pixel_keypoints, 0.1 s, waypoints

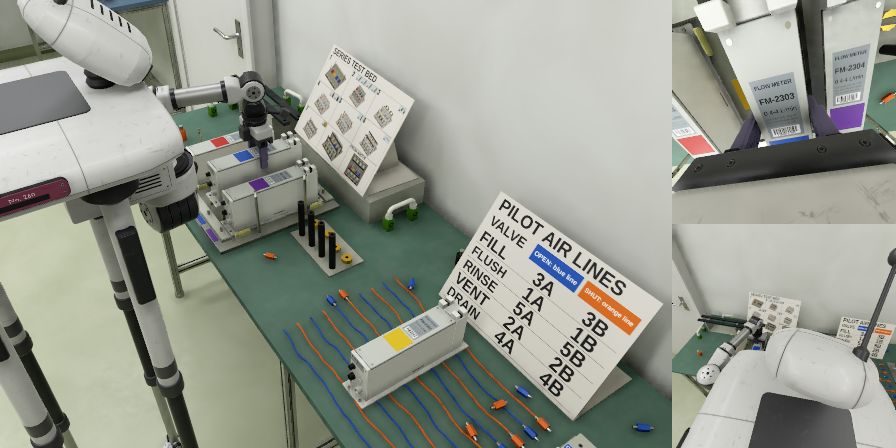R -221 -187 1696, -1 77 64, 54 54 -65, 58. Base. Camera 1082, 1 -77 -64

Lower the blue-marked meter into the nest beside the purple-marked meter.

R419349501417396500427412504 B500500500
